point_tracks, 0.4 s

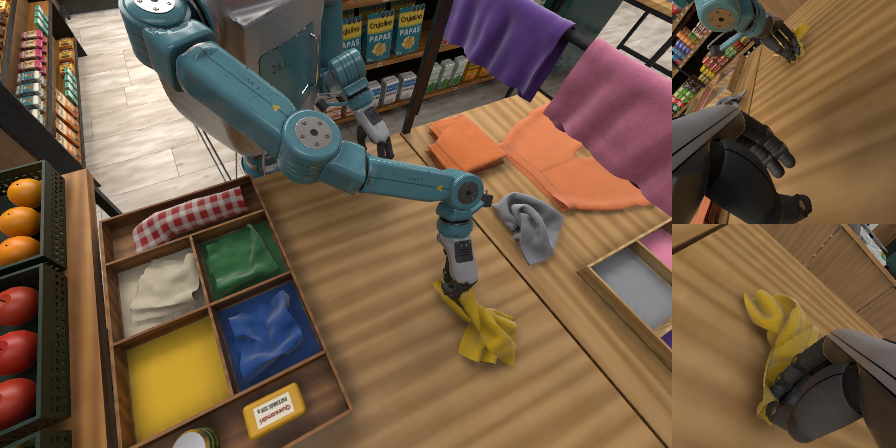R 247 126 662, -4 55 84, 17 83 -53, 0, tips 16 42 121, 21 55 123, 4 54 123. L 93 -171 793, 2 58 81, -71 -56 42, 30, tips 15 -24 124, 21 -70 125, 4 -69 125. Base. Camera 1379, 4 -53 -85
0: (470.1, 255.7, 0.561)
1: (445.8, 276.4, 0.667)
2: (449.1, 284.9, 0.656)
3: (0.016, 0.042, 0.121)
4: (0.021, 0.055, 0.123)
5: (0.004, 0.054, 0.123)
10: (374.2, 118.7, 0.696)
11: (363.3, 153.6, 0.804)
12: (377.8, 162.6, 0.783)
13: (0.015, -0.024, 0.124)
14: (0.021, -0.070, 0.125)
15: (0.004, -0.069, 0.125)
base: (0.000, 0.000, 0.000)

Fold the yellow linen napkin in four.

0: (469.0, 256.7, 0.564)
1: (444.9, 276.9, 0.670)
2: (448.2, 285.4, 0.660)
3: (0.018, 0.062, 0.113)
4: (0.019, 0.039, 0.118)
5: (0.005, 0.047, 0.121)
10: (374.3, 118.9, 0.696)
11: (363.3, 153.7, 0.804)
12: (378.1, 162.9, 0.783)
14: (0.020, -0.070, 0.125)
